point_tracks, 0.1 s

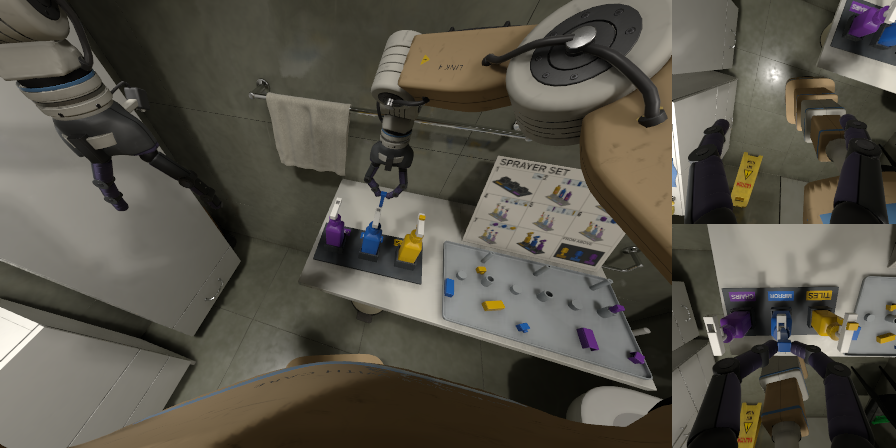R 124 -80 580, 2 62 79, 95 23 -20, 11, tips 0 -14 146, 0 14 147. L -268 -34 354, 0 61 79, 100 -3 2, 126, tips 0 75 146, 0 -74 147. Base. Camera 687, 0 -61 -79
0: (391.0, 151.9, 0.486)
1: (376.8, 190.8, 0.584)
2: (388.7, 193.2, 0.577)
3: (0.000, -0.014, 0.146)
4: (0.000, 0.014, 0.147)
10: (103.5, 130.4, 0.259)
11: (212.4, 200.4, 0.356)
12: (118.5, 202.6, 0.352)
13: (0.000, 0.075, 0.146)
14: (0.000, -0.074, 0.147)
base: (0.000, 0.000, 0.000)

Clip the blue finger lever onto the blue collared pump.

0: (390.3, 153.7, 0.489)
1: (378.4, 192.3, 0.586)
2: (386.1, 193.7, 0.582)
3: (0.000, -0.003, 0.142)
4: (0.000, -0.002, 0.141)
10: (103.4, 130.4, 0.259)
11: (212.4, 200.4, 0.355)
12: (118.4, 202.7, 0.352)
